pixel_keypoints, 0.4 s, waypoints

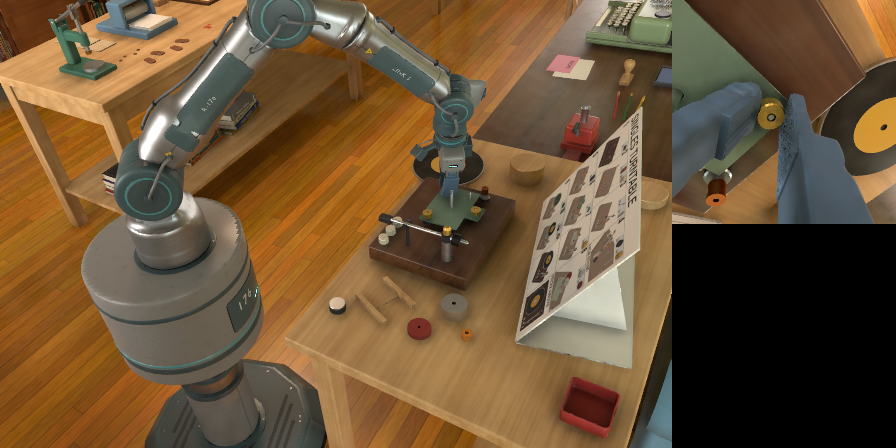R 251 -92 1343, 10 59 80, -1 -80 59, 18. Base. Camera 876, -10 -77 -63

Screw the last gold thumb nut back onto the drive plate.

R605383506608447504617433494 B500500500
